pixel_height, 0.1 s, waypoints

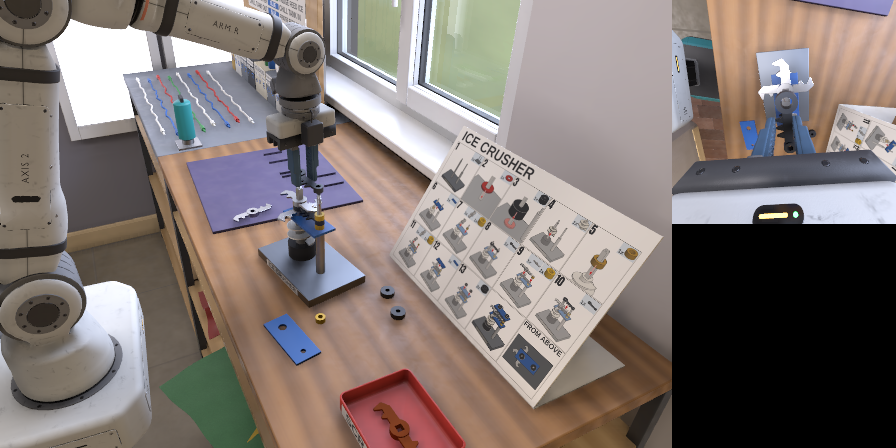R -58 430 823, 1 100 1, 82 -1 57, 22. Camera 643, 0 54 84, 100 0 0

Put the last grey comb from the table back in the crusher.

R304185195500500500478
